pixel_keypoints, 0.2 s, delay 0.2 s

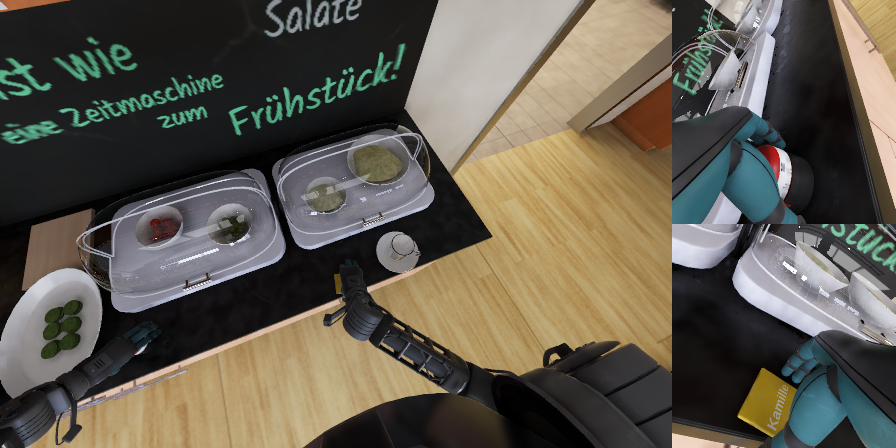R 33 190 737, -1 37 93, -10 -92 37, 80, tips 15 -1 125, 21 94 126, 4 93 125, -12 95 122. L -563 350 657, -19 16 97, -67 70 -24, 88, tips 15 4 124, 21 -98 126, 4 -98 125, -12 -99 122. Base. Head -21 67. Camera 766, 0 -39 -92

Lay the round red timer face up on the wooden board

R511577500511608501507566497t500504500i500496500m500495501r500496500 L273704502290699504319658499t500493500i500505500m500505500r500506500 B500500500
